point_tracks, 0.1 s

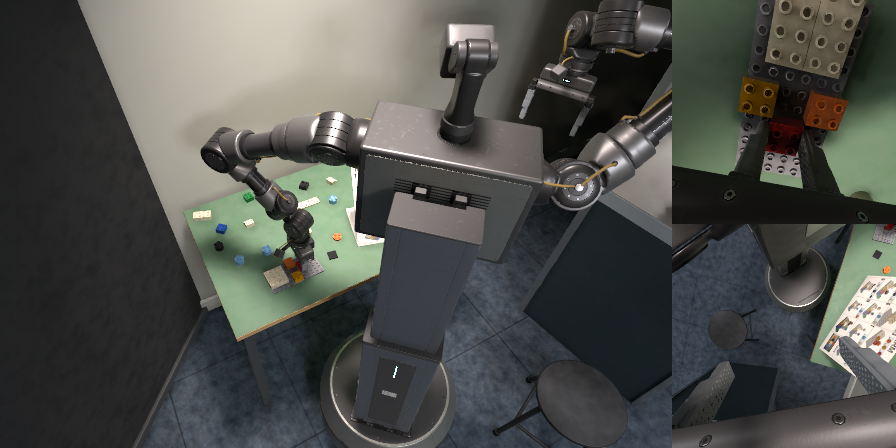R 508 -245 1069, -13 77 62, -84 -42 35, 110. L -118 135 1531, -2 65 76, -50 -66 56, 30. Base. Camera 2022, 1 -65 -76
0: (570.1, 71.1, 0.995)
1: (575.1, 130.0, 1.047)
2: (520.5, 111.4, 1.092)
10: (299.0, 240.7, 1.440)
11: (297.2, 257.3, 1.545)
12: (303.9, 267.8, 1.517)
base: (0.000, 0.000, 0.000)

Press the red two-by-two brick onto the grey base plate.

0: (569.7, 71.1, 0.995)
1: (574.7, 129.9, 1.047)
2: (520.2, 111.4, 1.092)
10: (298.7, 241.3, 1.440)
11: (298.9, 261.0, 1.536)
12: (301.5, 265.1, 1.525)
